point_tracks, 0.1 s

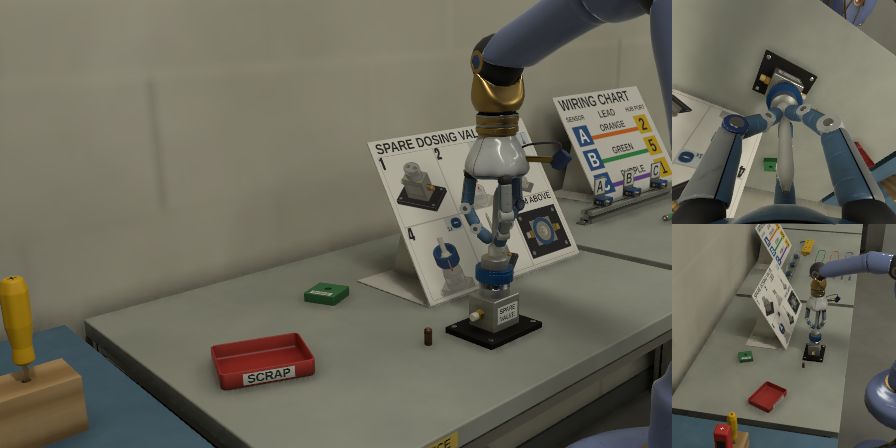R 236 16 1056, 4 97 25, -82 18 -54, 6, tips 0 -10 146, 11 3 147, -8 7 145. Camera 443, -4 -97 -25
0: (495.8, 153.2, 1.027)
1: (500.8, 232.3, 1.063)
2: (488.6, 235.5, 1.049)
3: (0.000, -0.010, 0.146)
4: (0.011, 0.003, 0.147)
5: (-0.008, 0.007, 0.145)

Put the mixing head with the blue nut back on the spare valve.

0: (495.5, 153.6, 1.028)
1: (501.2, 232.7, 1.064)
2: (487.6, 235.6, 1.051)
3: (0.000, 0.006, 0.138)
4: (-0.012, -0.009, 0.131)
5: (0.010, -0.005, 0.131)
